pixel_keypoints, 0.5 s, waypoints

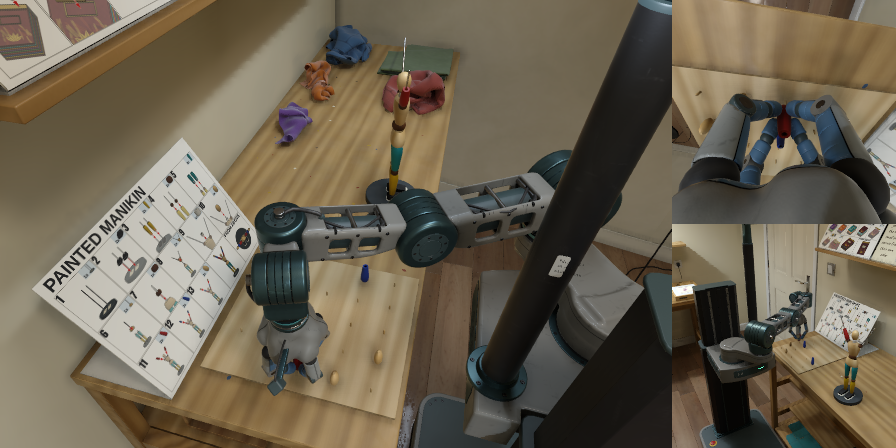R -67 240 769, 2 65 76, -60 -60 53, 17, tips 0 -17 157, 17 0 158, 0 19 158, -18 0 157. Base. Camera 758, 0 -73 -68

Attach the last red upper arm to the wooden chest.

R491559274498640306489624299t500501499i494500498m500495498r505500498 B500500500
